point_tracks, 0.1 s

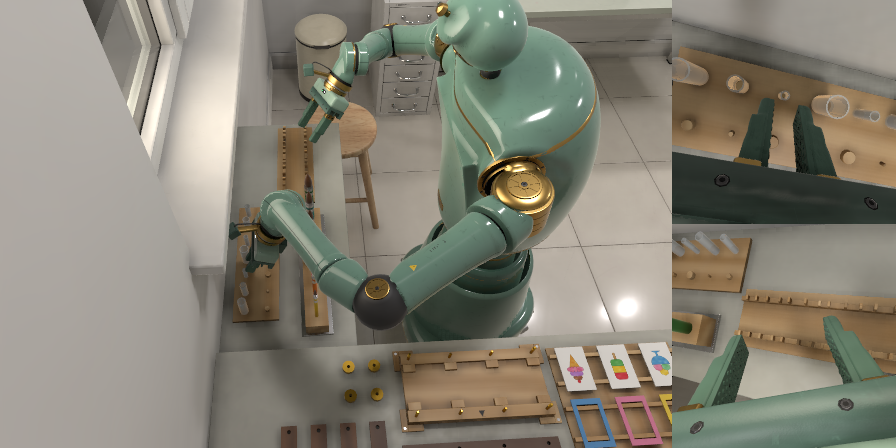R -70 -241 1323, -54 75 38, -41 -63 66, 66. L -192 87 1171, -42 55 72, -8 -81 58, 19. Base. Camera 1809, 0 -58 -81
0: (333.1, 89.2, 1.277)
1: (314.2, 137.8, 1.294)
2: (301.6, 120.5, 1.351)
10: (267.7, 232.9, 1.085)
11: (250.3, 254.3, 1.182)
12: (250.0, 268.9, 1.159)
base: (0.000, 0.000, 0.000)

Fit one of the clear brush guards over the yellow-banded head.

0: (333.0, 89.2, 1.277)
1: (314.2, 137.8, 1.295)
2: (301.5, 120.5, 1.352)
10: (265.2, 237.7, 1.098)
11: (248.2, 258.5, 1.195)
12: (247.9, 273.0, 1.172)
